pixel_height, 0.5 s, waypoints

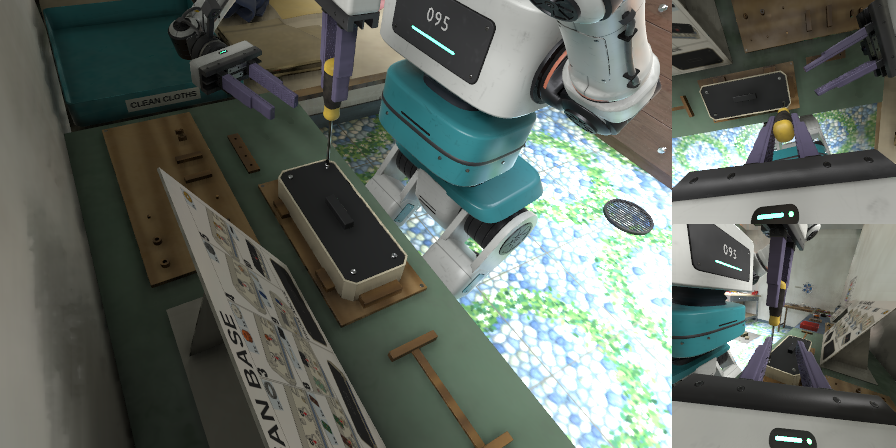R -59 439 668, 74 7 -67, -67 0 -74, 44. L 30 371 627, 1 100 0, -44 0 90, 29. Base. Camera 583, 7 74 67, 100 -9 0

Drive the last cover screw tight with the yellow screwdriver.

R279104144500500500499 L334086211499519501472 B500500500
